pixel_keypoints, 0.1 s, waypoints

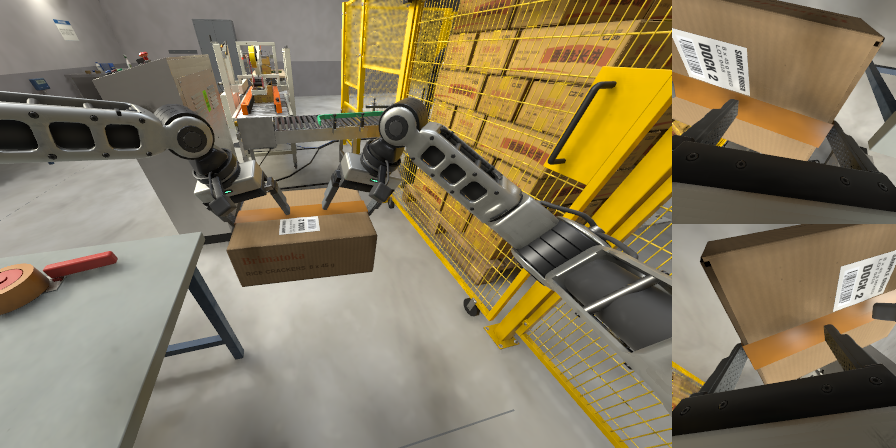R 28 -39 500, -36 56 74, -92 -11 -37, 97. L -165 -19 483, 22 52 82, -96 24 11, 110. Base. Head -8 38. Camera 458, 0 -79 -62

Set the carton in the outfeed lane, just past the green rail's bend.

R537412498529478496486466492 L390427494400495498454472493 B500500497 E497500
